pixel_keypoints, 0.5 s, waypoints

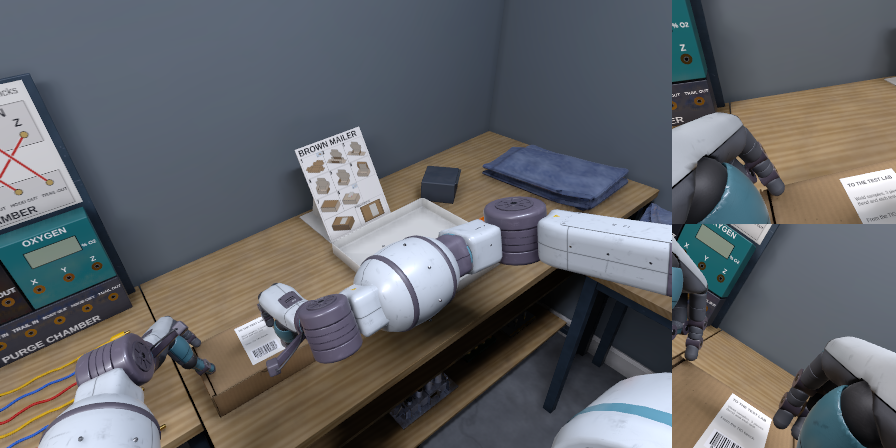R -116 214 881, -12 59 80, -54 -72 44, 32, tips 21 30 154, 30 82 155, 6 82 154. L -282 270 893, 46 53 71, 57 44 -70, 38, tips 21 -18 153, 22 -99 155, 9 -54 92. Base. Camera 808, -9 -81 -57

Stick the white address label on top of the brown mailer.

R490567487493632483475592493t500494499i500510500m500510500 L269667382328718388318684399t500504500i500496500m500500500 B500500500
